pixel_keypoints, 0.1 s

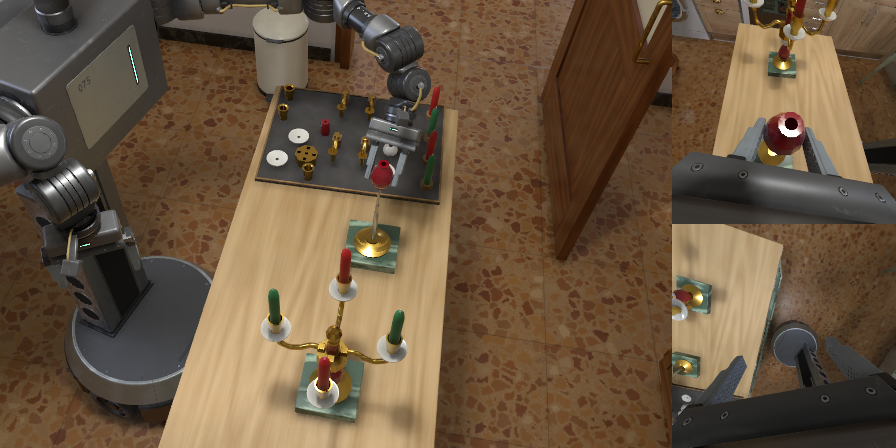R -398 79 1134, -4 61 79, -94 25 -23, 110. L 101 -102 1475, -27 95 16, -94 -29 19, 50. Base. Camera 2200, 4 -61 -79

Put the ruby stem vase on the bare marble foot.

R246504500303554500224584500 L559356508532429507557441509 B500500500
